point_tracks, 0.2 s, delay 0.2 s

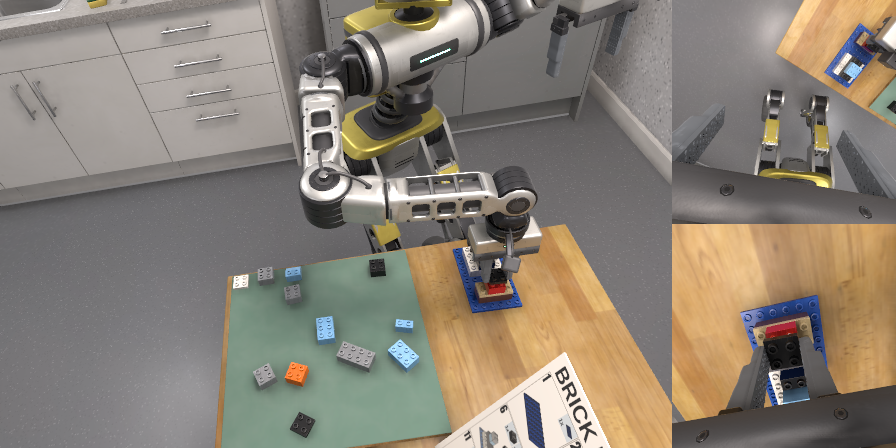R 298 91 899, 12 68 72, -99 14 3, 31. L 406 -273 794, 12 68 72, -91 37 -19, 110. Base. Camera 823, -13 -68 -72
0: (504.2, 228.7, 0.812)
1: (509.4, 270.4, 0.898)
2: (482.1, 274.2, 0.900)
10: (603.0, -20.4, 0.708)
11: (550.1, 68.2, 0.782)
12: (614.7, 44.4, 0.806)
base: (0.000, 0.000, 0.000)

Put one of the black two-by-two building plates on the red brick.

0: (503.3, 232.2, 0.819)
1: (505.9, 273.7, 0.905)
2: (484.2, 276.7, 0.906)
